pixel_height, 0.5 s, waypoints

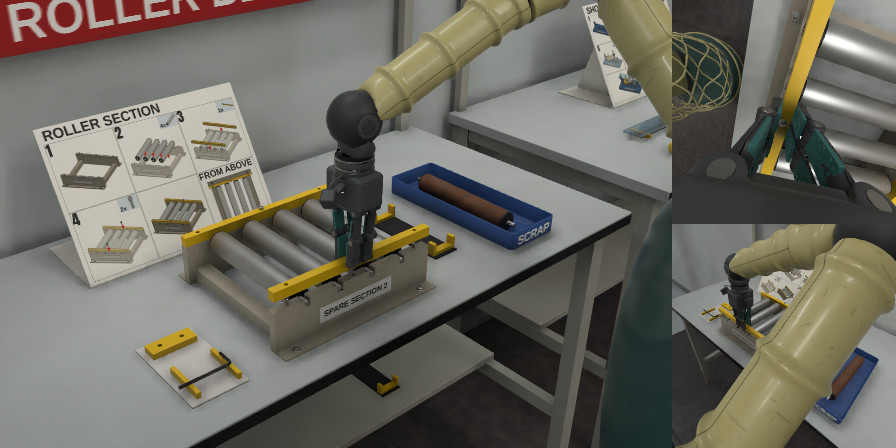R 26 657 1139, 0 100 0, -64 0 77, 15. Camera 783, 0 47 88, 100 1 0

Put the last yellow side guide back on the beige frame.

R352257112500500500485
